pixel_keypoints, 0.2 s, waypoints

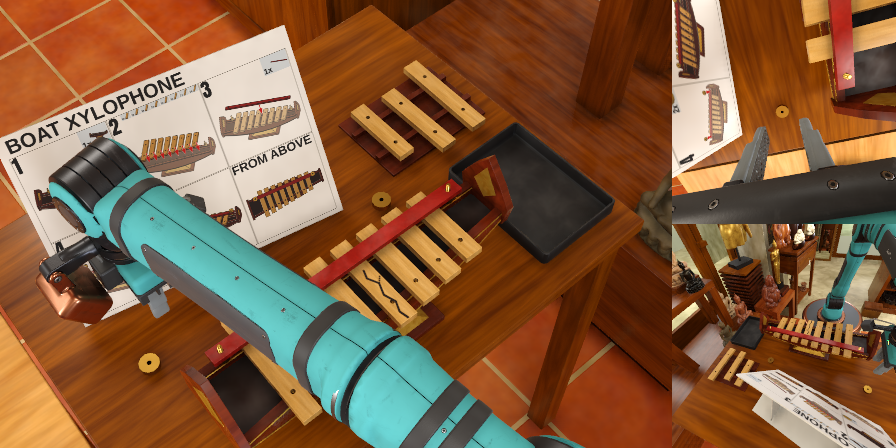R -231 88 1120, 5 56 83, 62 63 -47, 36. Camera 1140, -5 -56 -82

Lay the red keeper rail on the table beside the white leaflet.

R349497505354555504380600504
